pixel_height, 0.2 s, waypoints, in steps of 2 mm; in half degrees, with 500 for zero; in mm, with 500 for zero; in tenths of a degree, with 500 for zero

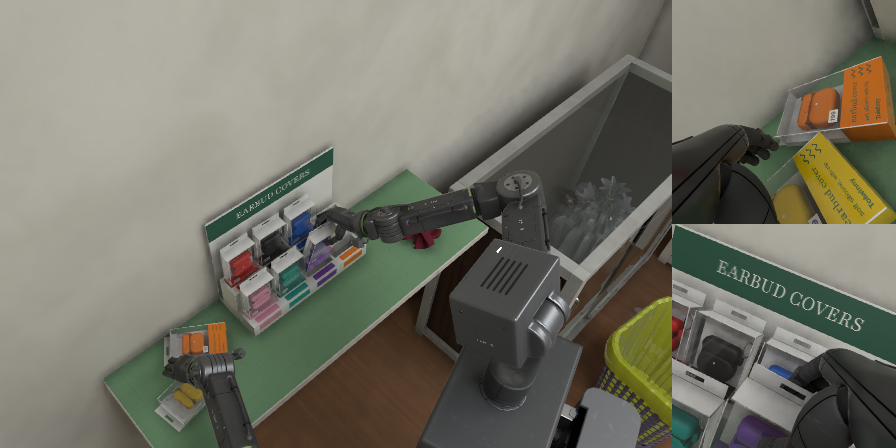R -1 1179 965, -49 87 -1, -62 -34 71, 27, tips 12 17 104, 18 57 105, 3 57 105, -10 57 102, -23 58 92. L -287 1309 635, -2 100 -2, 80 0 -60, 81, tips 13 20 98, 18 -98 99, 3 -99 100, -10 -99 97, -24 -96 80. Base. Camera 2207, 2 76 65, 100 -3 0

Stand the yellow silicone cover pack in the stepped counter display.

R322237509500500500485t499513497i500493498m500496499r500498500l500499500 L195384439500500501500t500499500i500502501m500502501r500501501l500501501 B500500500
